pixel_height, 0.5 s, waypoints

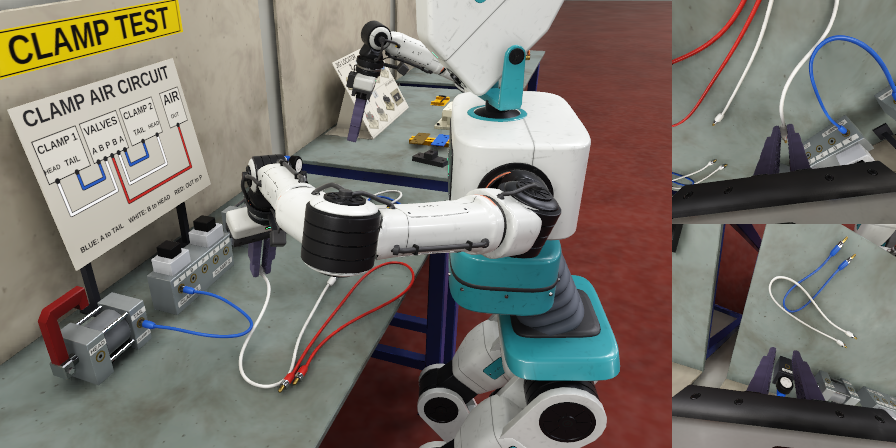R 27 484 1461, -24 97 4, -16 0 -99, 30. L -171 581 959, -19 91 38, -89 0 -45, 13. Base. Camera 677, -2 46 89, 100 4 0

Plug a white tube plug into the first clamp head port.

R353133192500500500500 L176321092495445496487
